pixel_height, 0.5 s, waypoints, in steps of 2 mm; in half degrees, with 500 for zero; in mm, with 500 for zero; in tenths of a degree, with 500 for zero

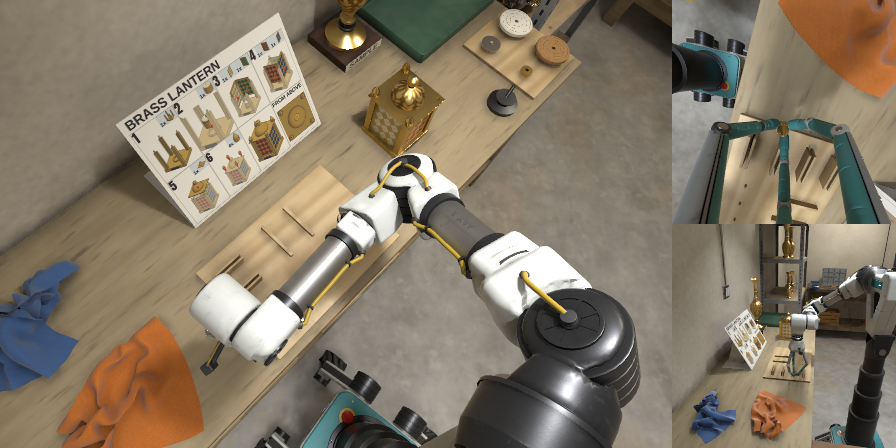R -106 961 134, -1 100 0, -59 -1 81, 13, tips 0 -14 198, 9 7 199, -12 7 199. Base. Camera 1808, 8 93 37, 100 -9 0

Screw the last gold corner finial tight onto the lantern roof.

R283279452501440499487t500513495i483489492m518489492 B500500500
